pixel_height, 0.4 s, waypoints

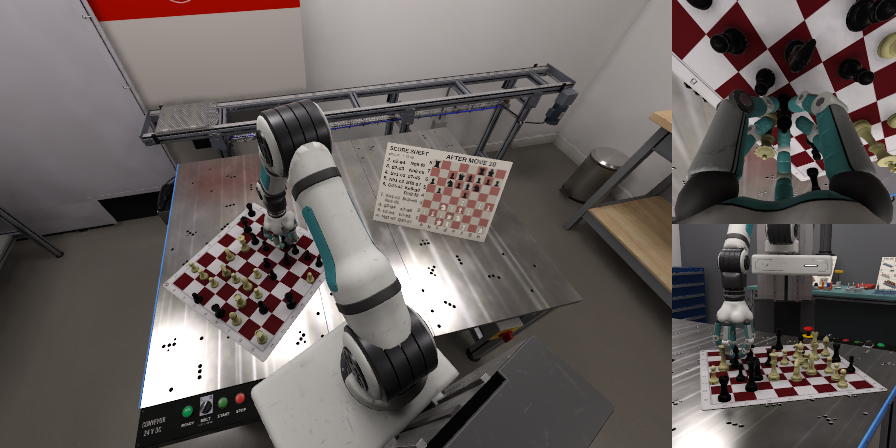R -184 850 603, 0 100 0, -87 0 49, 31, tips 0 -23 146, 21 -7 146, 14 19 147, -14 19 146, -22 -7 146. Base. Camera 902, 0 79 62, 100 0 0

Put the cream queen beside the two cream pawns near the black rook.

R281225115500513501503t500498500i502499500m501501500r499501500l498499500 B500500500
